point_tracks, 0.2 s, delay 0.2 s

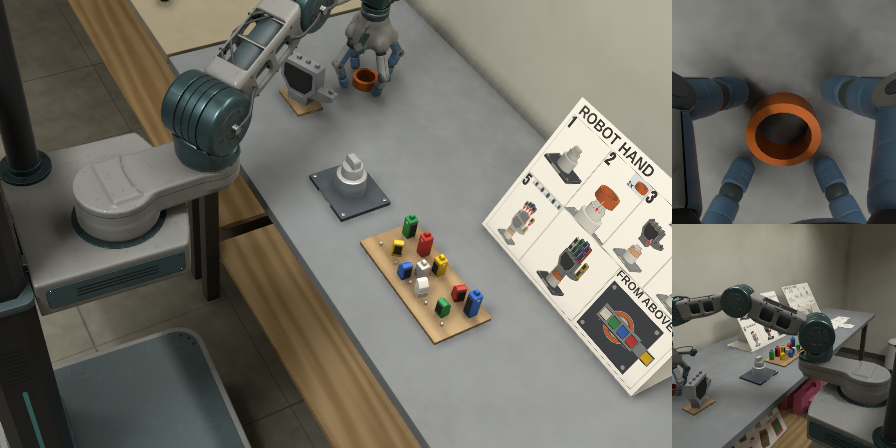R 65 -325 1908, -9 67 73, -43 -69 58, 80, tips 0 -49 157, 50 0 157, 0 50 157, -50 0 157. Base. Camera 2044, 9 -67 -73
0: (371.4, 28.9, 1.820)
1: (375.4, 88.5, 1.879)
2: (354.7, 61.5, 1.937)
3: (0.000, -0.049, 0.157)
4: (0.050, 0.000, 0.157)
5: (0.000, 0.050, 0.157)
6: (-0.050, 0.000, 0.157)
base: (0.000, 0.000, 0.000)

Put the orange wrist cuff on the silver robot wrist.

0: (371.8, 29.5, 1.821)
1: (371.9, 84.0, 1.890)
2: (358.7, 66.9, 1.927)
3: (0.000, -0.030, 0.157)
4: (0.030, 0.000, 0.157)
5: (0.000, 0.030, 0.157)
6: (-0.030, 0.000, 0.157)
